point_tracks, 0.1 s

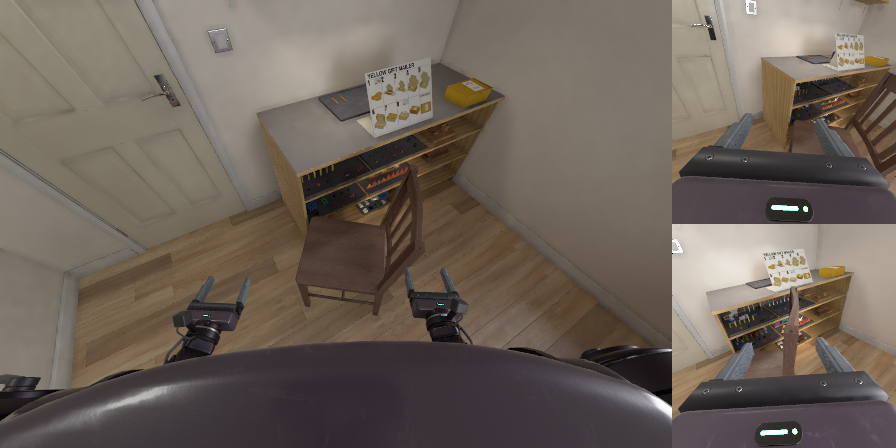R 249 137 622, 4 -66 75, 100 3 -2, 90. L -290 157 606, 4 -66 75, 100 3 -2, 90. Base. Head -3 56. Camera 1551, 0 -57 -83
0: (437.8, 313.9, 0.532)
1: (404.7, 271.5, 0.624)
2: (444.5, 273.0, 0.621)
10: (207.0, 325.6, 0.516)
11: (247.9, 281.9, 0.605)
12: (207.8, 280.3, 0.608)
base: (0.000, 0.000, 0.000)
head: (-0.050, 0.969)

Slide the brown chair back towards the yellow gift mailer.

0: (429.0, 314.0, 0.562)
1: (399.0, 273.9, 0.656)
2: (436.9, 276.0, 0.653)
10: (224.5, 318.5, 0.556)
11: (261.7, 279.6, 0.646)
12: (223.2, 277.4, 0.650)
